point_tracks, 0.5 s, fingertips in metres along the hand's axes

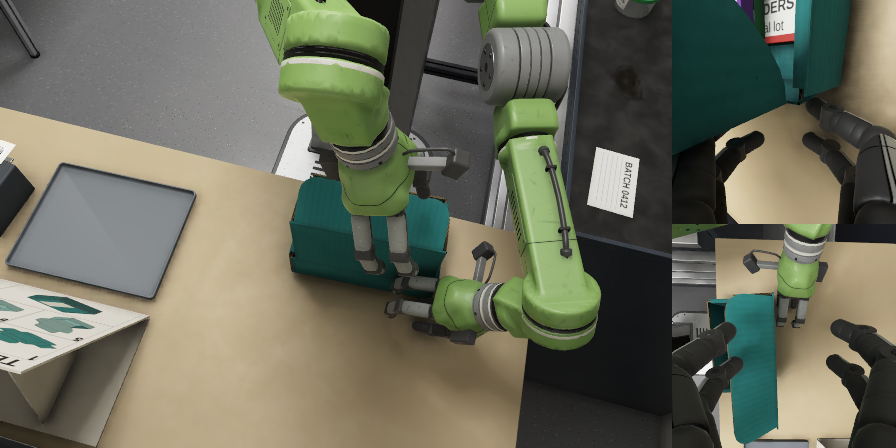R 73 3 641, 30 50 81, -21 86 -46, 83, tips 18 -49 146, 18 49 147, -18 49 147, -18 -49 147. L 110 124 838, -55 13 82, 78 43 45, 36, tips 19 26 146, 18 -26 147, -18 -27 147, -18 26 147. Base. Camera 841, 2 -47 -88
0: (374.1, 163.2, 0.544)
1: (406.7, 187.7, 0.665)
2: (392.6, 266.3, 0.618)
3 thumb: (0.018, -0.049, 0.146)
4 index: (0.018, 0.049, 0.147)
5 middle: (-0.018, 0.049, 0.147)
6 ring: (-0.018, -0.049, 0.147)
10: (469.8, 306.3, 0.739)
11: (422.6, 313.7, 0.850)
12: (395.2, 299.8, 0.825)
13 thumb: (0.019, 0.026, 0.146)
14 index: (0.018, -0.026, 0.147)
15 middle: (-0.018, -0.027, 0.147)
16 ring: (-0.018, 0.026, 0.147)
base: (0.000, 0.000, 0.000)

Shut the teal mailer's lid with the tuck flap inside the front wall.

0: (374.2, 164.0, 0.544)
1: (404.2, 202.4, 0.656)
2: (395.5, 251.1, 0.627)
3 thumb: (0.018, -0.028, 0.147)
4 index: (0.018, 0.028, 0.147)
5 middle: (-0.018, 0.029, 0.147)
6 ring: (-0.018, -0.028, 0.147)
10: (469.8, 306.8, 0.739)
11: (422.6, 314.1, 0.851)
12: (395.3, 300.3, 0.825)
13 thumb: (0.018, 0.026, 0.147)
15 middle: (-0.018, -0.026, 0.146)
